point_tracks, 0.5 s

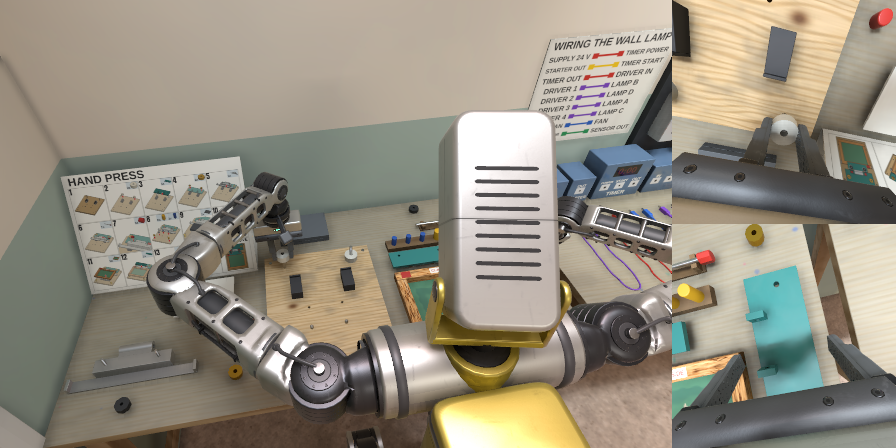R 468 63 1016, -4 39 92, 99 -13 10, 106. L -135 75 1012, 3 73 68, -99 13 -9, 31. Base. Camera 814, -3 -73 -68
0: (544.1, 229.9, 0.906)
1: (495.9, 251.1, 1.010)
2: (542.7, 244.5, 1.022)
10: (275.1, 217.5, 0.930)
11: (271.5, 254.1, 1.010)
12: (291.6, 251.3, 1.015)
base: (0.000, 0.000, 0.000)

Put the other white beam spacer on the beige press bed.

0: (534.0, 237.9, 0.945)
1: (488.6, 257.5, 1.049)
2: (533.8, 251.1, 1.061)
10: (276.5, 228.3, 0.954)
11: (274.8, 262.9, 1.034)
12: (290.6, 260.7, 1.038)
